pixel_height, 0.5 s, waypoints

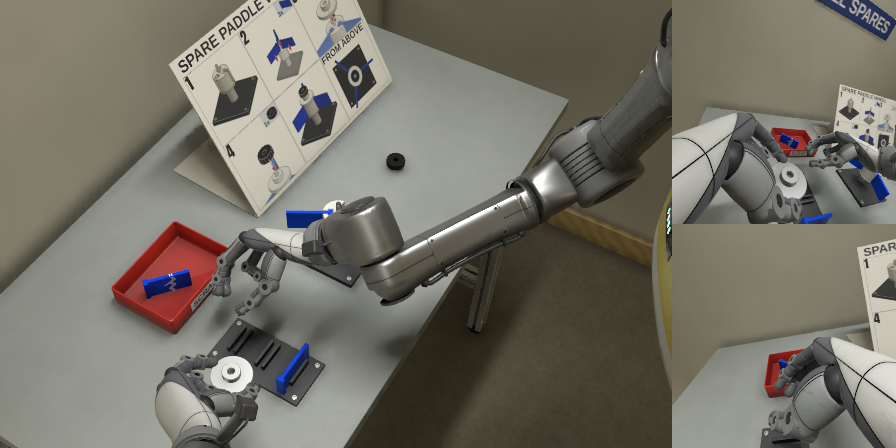R -149 1048 723, -54 71 -46, -65 -1 76, 26, tips 15 29 134, 25 72 135, 7 72 135, -11 43 71. L -136 969 550, 42 61 67, 85 -1 -52, 31, tips 13 -17 134, 17 -80 135, 7 -49 67, -12 -46 60. Camera 1151, 0 77 63, 100 0 0

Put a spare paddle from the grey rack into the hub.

R289338089489467507501t500500500r500500500 L227374183500500500484t499481497i502518496m500500500r500500500
